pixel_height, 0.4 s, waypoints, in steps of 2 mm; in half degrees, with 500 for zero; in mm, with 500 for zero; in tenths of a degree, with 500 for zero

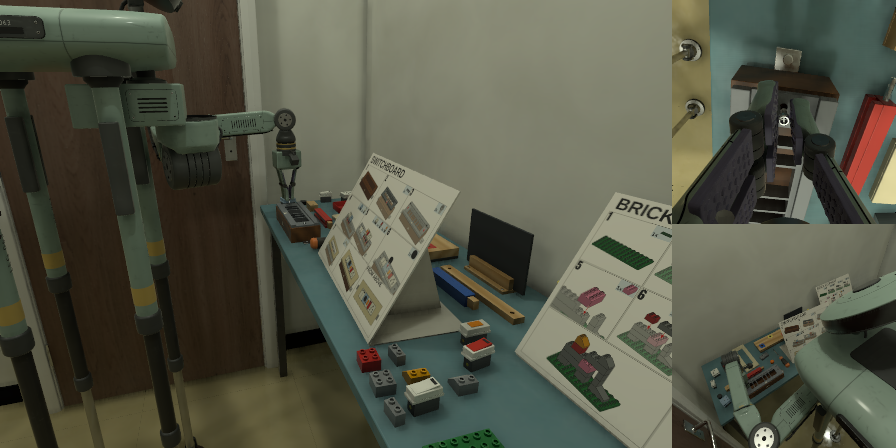R -163 341 1329, 0 100 0, 90 0 44, 8. Base. Camera 1184, 0 32 95, 100 1 0

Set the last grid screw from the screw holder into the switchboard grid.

R288197415500500500492 B500500500
